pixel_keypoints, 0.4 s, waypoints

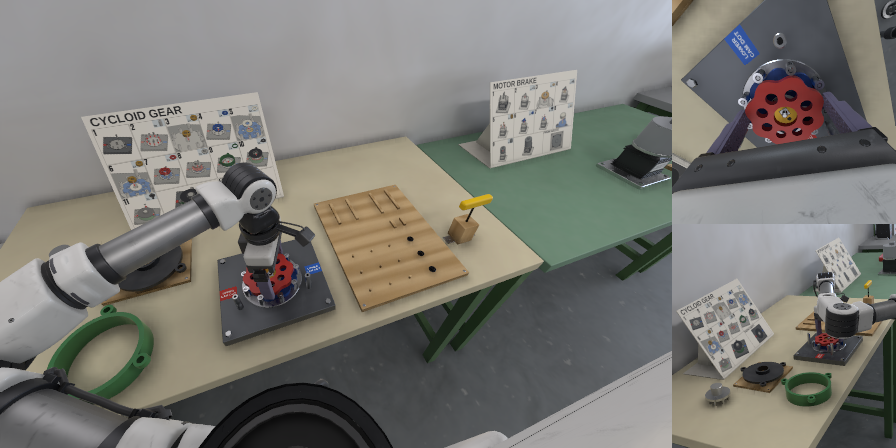R -135 101 582, 0 70 71, 0 71 -70, 102. Base. Camera 534, 0 -70 -72

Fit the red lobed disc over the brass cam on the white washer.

R427516511442537513432612505 B500500500
